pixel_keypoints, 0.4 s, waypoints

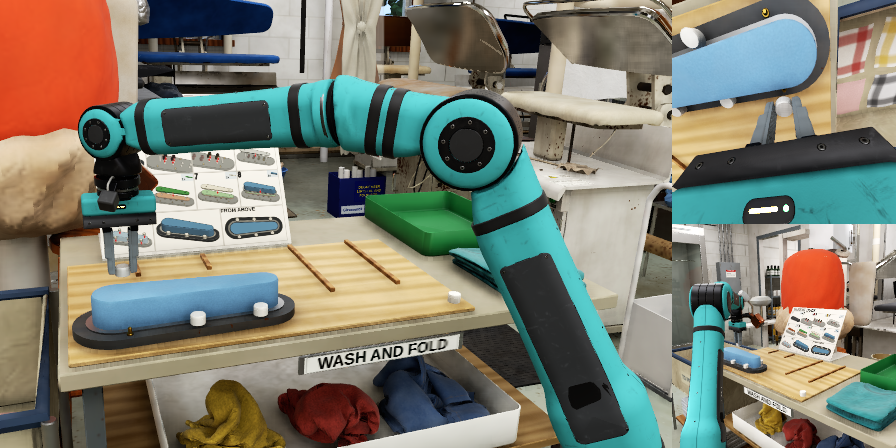R -354 68 1071, -4 96 29, -93 7 -37, 23. Base. Camera 490, 4 -96 -29

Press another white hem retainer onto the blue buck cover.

R283460502298563500276567503 B500500499
